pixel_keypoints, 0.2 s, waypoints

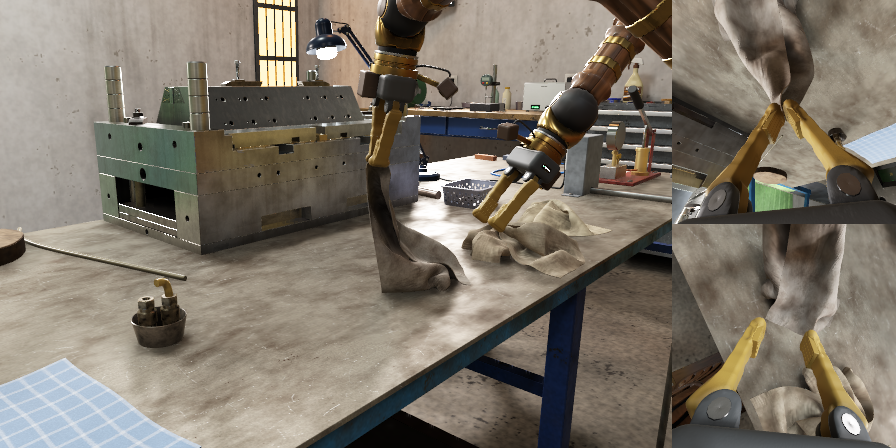R 254 -13 923, -60 80 10, -17 -24 96, 45. L 63 -101 850, -15 94 31, 20 33 -92, 2. Camera 315, 0 -97 -24

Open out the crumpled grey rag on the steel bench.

R687413488648510488632495489 L546293495531416499528411494
